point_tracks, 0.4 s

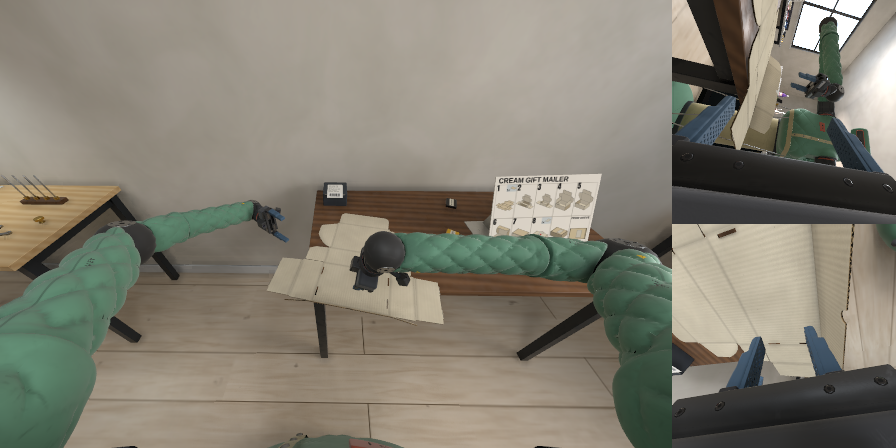R 67 159 663, -17 48 86, -22 83 -50, 48. L -215 22 915, 79 41 -46, 0 -75 -67, 110. Base. Head 0 41. Camera 697, 0 -74 -67
0: (370.2, 263.7, 0.559)
1: (359.7, 265.9, 0.680)
2: (355.8, 287.9, 0.646)
10: (263.6, 216.5, 0.970)
11: (279.8, 216.1, 0.871)
12: (284.8, 239.4, 0.958)
base: (0.000, 0.000, 0.000)
head: (0.000, 0.721)

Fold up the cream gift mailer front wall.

0: (337.9, 300.8, 0.524)
1: (341.3, 290.4, 0.646)
2: (337.4, 312.4, 0.627)
10: (263.5, 216.5, 0.970)
11: (279.7, 216.0, 0.871)
12: (284.6, 239.4, 0.958)
